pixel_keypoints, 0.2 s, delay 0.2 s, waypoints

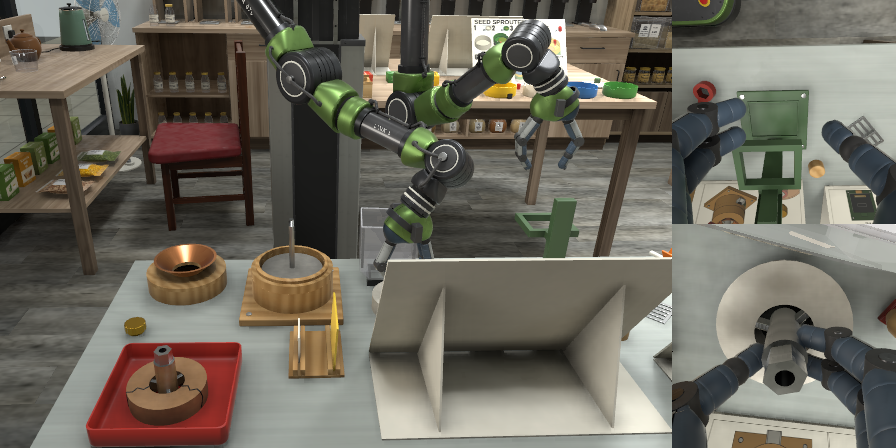R 127 106 1075, -2 90 43, 96 -11 27, 19, tips 0 -19 144, 12 17 146, -12 15 146. L 422 -127 1158, -1 90 43, 100 4 -6, 55, tips 0 37 145, 12 -35 146, -12 -36 146. Base. Camera 1356, 1 -90 -43

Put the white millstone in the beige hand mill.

R571494496561582499573579495t500528486i500477490m500478490 L716317500726406500685404500t500499500i500500500m500500500 B500500500
